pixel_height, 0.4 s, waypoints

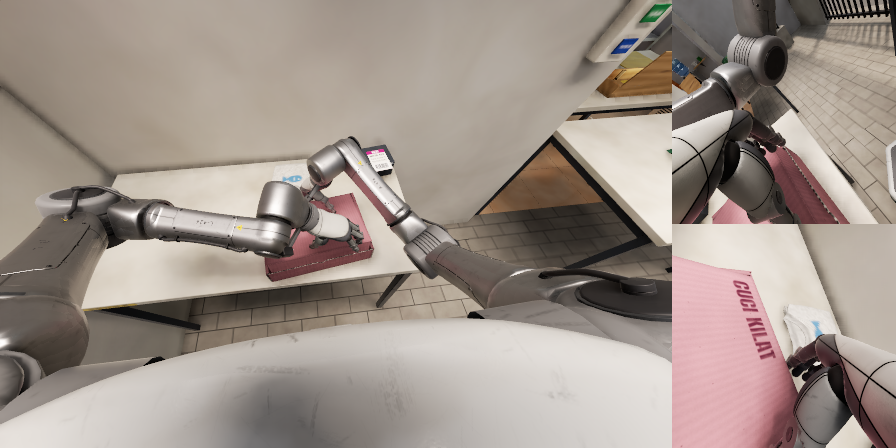R -55 635 455, 29 95 -9, -70 27 66, 104, tips 9 -8 133, 25 112 135, 6 112 135, -11 113 132. L -3 564 264, -1 100 6, -100 -1 -7, 104, tips 9 10 133, 25 -111 135, 7 -112 136, -11 -113 131. Base. Camera 723, 0 86 51, 100 0 0

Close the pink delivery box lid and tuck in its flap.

R319205086501500501498t500502501i500500500m500500500r500500500 L328239141494500498499t500500501i500498500m500500500 B500500500
